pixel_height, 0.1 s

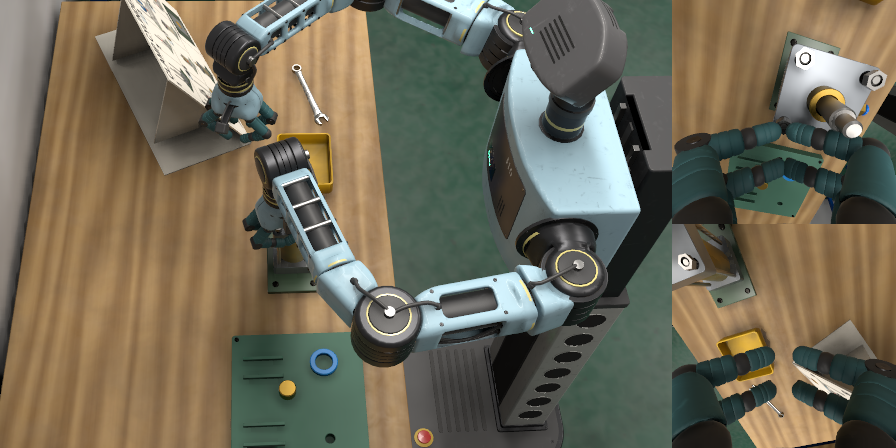R -114 1250 986, 0 100 0, -97 0 24, 14, tips 18 -15 109, 19 15 109, -19 15 109, -19 -15 109. L -32 1297 797, 0 100 0, 95 0 31, 3, tips 19 9 109, 19 -10 109, -19 -5 108, -19 6 107. Base. Camera 1447, 4 84 54, 100 -5 0

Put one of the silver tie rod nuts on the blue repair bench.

R239134197500500500501t500500500i500500500m500500500r500500500 L281237152501496500497t500493495i500510493m500508494r500492494 B500500500
